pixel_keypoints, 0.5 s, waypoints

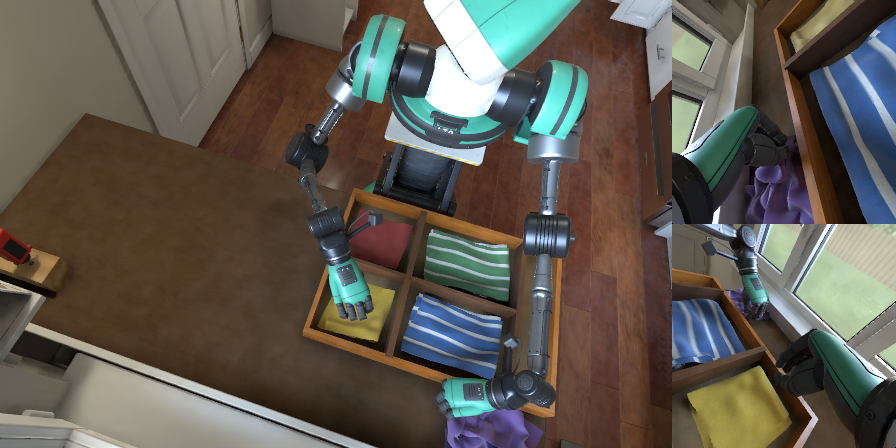R 61 185 925, 18 62 76, 31 70 -64, 6, tips 15 37 124, 21 58 125, 4 57 125, -12 58 122, -28 60 109. L 259 400 941, -9 57 82, 99 12 2, 0, tips 14 -39 125, 18 -50 125, 3 -48 126, -12 -47 122, -28 -49 109. Base. Camera 1764, 7 -47 -88

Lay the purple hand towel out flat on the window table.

R470503547473541546472558542t500500500i500500500m500500500r500500500l500500500 L599721484580740486573745477t505467485i501516493m501509495r500500500l500500500 B500500500
